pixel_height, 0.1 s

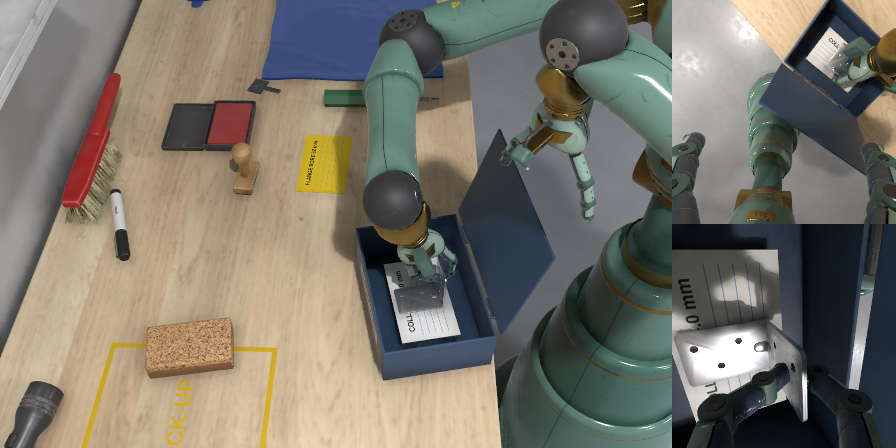R 98 780 561, 36 93 5, 92 -37 15, 0, tips 0 -1 94, 0 6 96. L 180 534 492, 0 100 0, -66 0 75, 83, tips 0 50 96, 0 -49 97. Camera 847, -3 77 64, 100 4 0

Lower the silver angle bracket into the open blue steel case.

R437276066t500524479i500467438 L545183312500500500500
